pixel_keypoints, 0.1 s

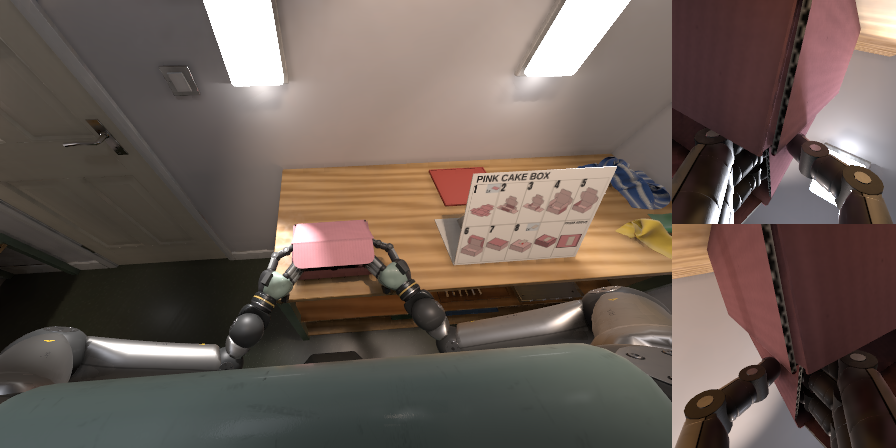R 101 60 662, -54 -69 48, -84 37 -41, 0, tips 0 -12 145, 23 7 146, 0 6 147, -23 6 147. L -120 77 654, 39 -76 52, -91 -24 34, 1, tips 0 11 145, 23 -6 147, 0 -7 146, -23 -8 147. Base. Head -4 54. Camera 1503, 0 -59 -81

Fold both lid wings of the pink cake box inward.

R560578501536526504529532498t500499500i500501500m500501500r500501500 L436593501454535503462540498t500501500i500499500m500499500r500499500 B500500500
